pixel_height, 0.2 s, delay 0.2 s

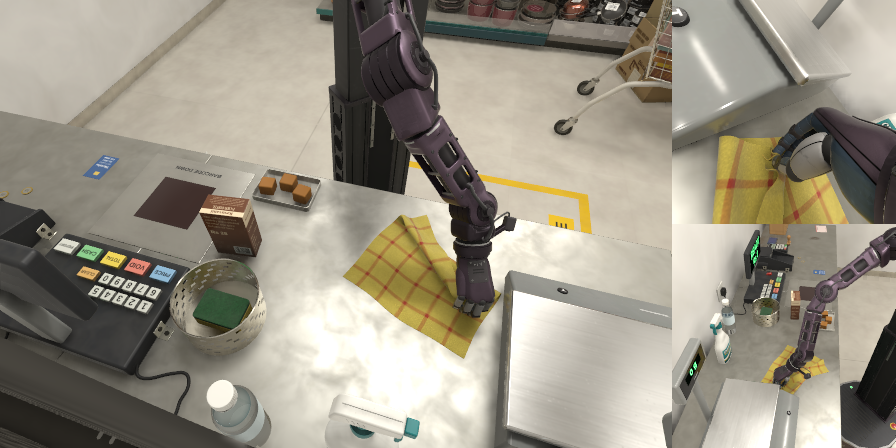R 243 696 350, 0 100 0, 9 0 -100, 0, tips 13 36 103, 17 47 105, 3 45 104, -10 41 102, -23 43 92. Camera 717, -2 78 62, 100 3 0

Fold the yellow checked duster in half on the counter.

R472303025500502499500t500505498i500495499m500499500r500500500l500500500
